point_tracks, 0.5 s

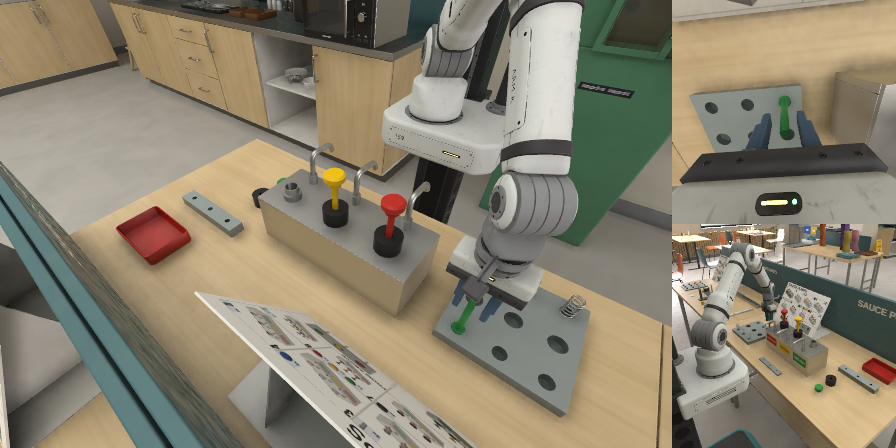R 227 136 502, 1 71 70, -78 -43 46, 36. Base. Camera 556, -2 -72 -70
0: (496.7, 259.4, 0.419)
1: (487.6, 314.2, 0.490)
2: (454.7, 295.6, 0.515)
base: (0.000, 0.000, 0.000)

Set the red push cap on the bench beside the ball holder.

0: (501.9, 249.9, 0.406)
1: (500.8, 312.7, 0.470)
2: (449.9, 284.6, 0.509)
